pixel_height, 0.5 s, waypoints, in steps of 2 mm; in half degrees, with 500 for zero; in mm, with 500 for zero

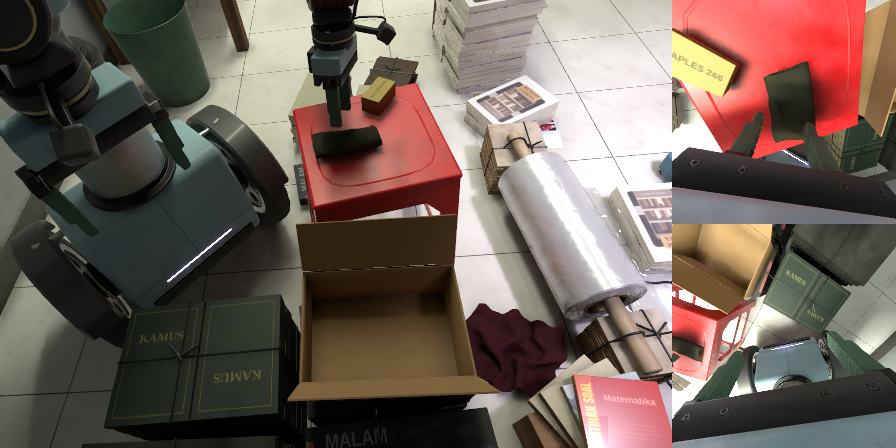R -259 326 288, 0 100 0, -69 0 -72, 110. L -46 501 594, -1 98 -21, -25 -21 -94, 52. Camera 979, -9 82 57, 99 11 0

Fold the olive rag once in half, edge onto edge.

R133189326 L341119240512577490521
